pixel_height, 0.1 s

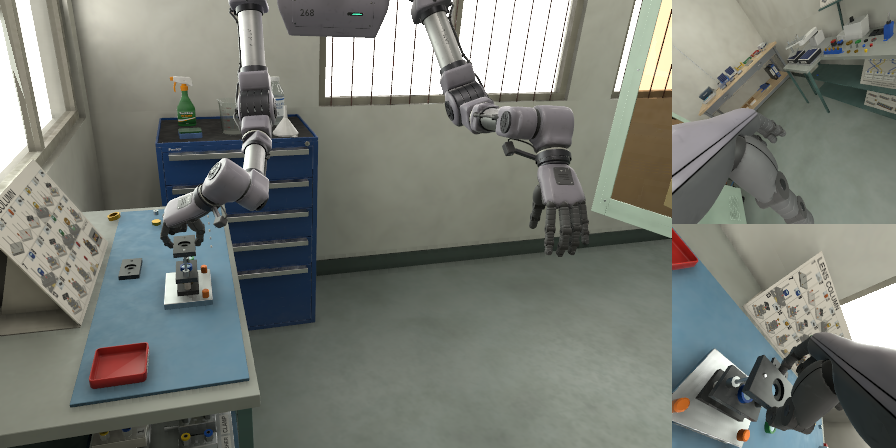R -344 560 1120, -11 91 41, -99 -6 -13, 29, tips 14 16 124, 23 74 125, 5 45 63, -12 43 56, -28 41 51. L 421 434 937, 0 100 0, 0 0 100, 96, tips 15 12 123, 26 -105 124, 5 -106 125, -16 -106 122, -40 -102 103. Base. Camera 703, 1 41 91, 100 -3 0

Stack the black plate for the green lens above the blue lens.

R183252114500500500485t504527494i498475492m500500500r500500500l500500500 L543235269 B500500500
